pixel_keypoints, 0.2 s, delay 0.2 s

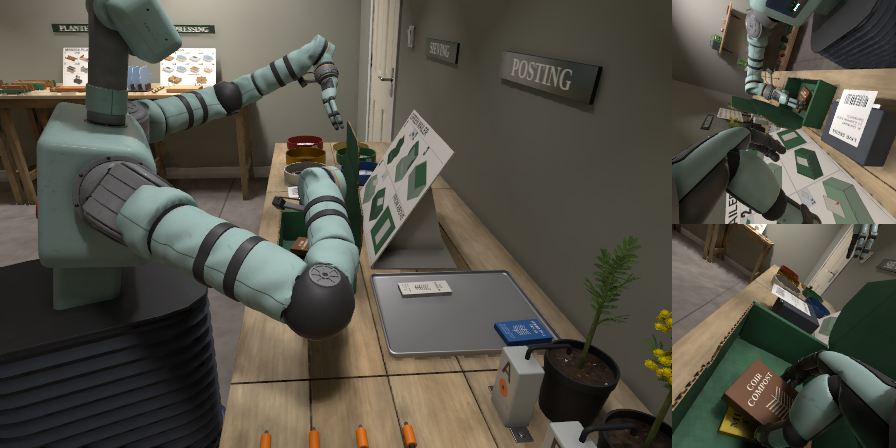R -43 46 931, -17 87 46, 26 -41 87, 53, tips 12 7 104, 18 72 105, 3 73 105. L 6 -277 1155, 38 84 39, 3 -43 90, 74, tips 13 4 105, 18 -83 105, 3 -82 105. Base. Camera 1318, 1 -90 -44

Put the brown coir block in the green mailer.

R488469509474552510484530509t500499500i500501500m500501500 L484283500502341503501353497t500501500i500500501m500499500 B500500500
